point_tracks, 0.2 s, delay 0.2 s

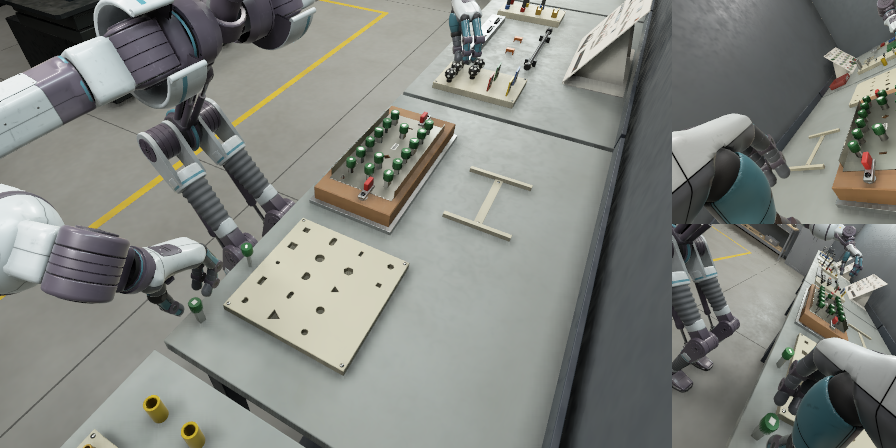R -259 127 768, 0 70 71, 55 -60 58, 35, tips 22 31 153, 34 85 154, 9 86 154. L 359 -474 1225, 7 93 37, -14 -35 92, 50, tips 21 -23 154, 30 -93 154, 6 -93 154. Base. Camera 1567, 0 -70 -71
0: (169.8, 250.3, 0.683)
1: (176.5, 305.8, 0.752)
2: (199.7, 284.4, 0.784)
3: (0.022, 0.031, 0.153)
4: (0.034, 0.085, 0.154)
5: (0.009, 0.086, 0.154)
10: (464.0, 7.2, 1.180)
11: (457.4, 54.6, 1.257)
12: (467.7, 54.5, 1.192)
13: (0.021, -0.023, 0.154)
14: (0.030, -0.093, 0.154)
15: (0.006, -0.093, 0.154)
base: (0.000, 0.000, 0.000)

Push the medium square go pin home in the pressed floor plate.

0: (171.5, 251.4, 0.688)
1: (177.7, 306.5, 0.758)
2: (200.7, 285.3, 0.790)
5: (0.009, 0.085, 0.154)
10: (464.0, 7.2, 1.180)
11: (457.4, 54.6, 1.257)
12: (467.6, 54.5, 1.193)
